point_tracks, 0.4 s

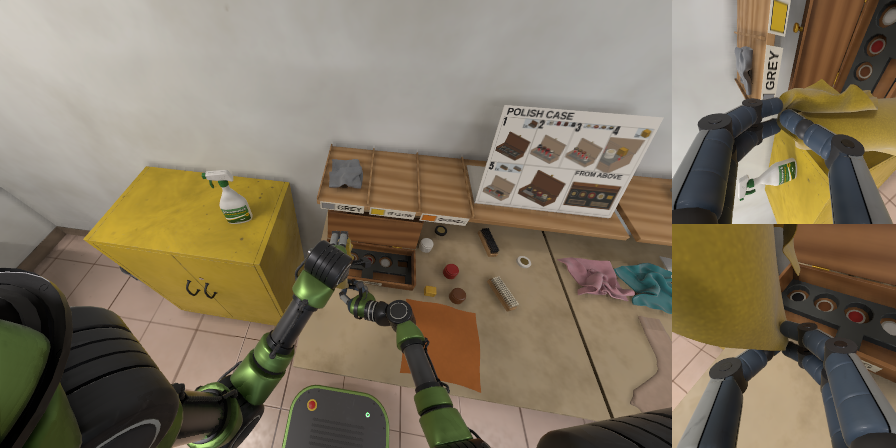R 43 215 932, -34 -31 89, 92 -32 24, 0, tips 0 -5 146, 12 5 148, -12 4 148. L 16 49 760, 13 -43 90, 1 90 43, 0, tips 0 5 143, 12 -10 145, -12 -9 145. Base. Camera 1811, 0 -60 -80
0: (362.0, 304.7, 0.825)
1: (344.7, 285.7, 0.929)
2: (349.8, 283.6, 0.934)
3: (0.000, -0.005, 0.146)
4: (0.012, 0.005, 0.148)
5: (-0.012, 0.004, 0.148)
10: (334.9, 263.7, 0.653)
11: (340.5, 243.1, 0.764)
12: (340.4, 236.9, 0.756)
13: (0.000, 0.005, 0.143)
14: (0.012, -0.010, 0.145)
15: (-0.012, -0.009, 0.145)
base: (0.000, 0.000, 0.000)

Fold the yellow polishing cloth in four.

0: (363.1, 304.4, 0.815)
1: (346.2, 285.5, 0.921)
2: (351.4, 283.4, 0.925)
3: (0.000, 0.006, 0.141)
4: (0.012, -0.004, 0.144)
5: (-0.012, -0.006, 0.144)
10: (333.5, 263.0, 0.657)
11: (339.2, 242.6, 0.768)
12: (339.1, 236.5, 0.760)
13: (0.000, 0.003, 0.142)
14: (0.012, -0.009, 0.144)
15: (-0.012, -0.008, 0.144)
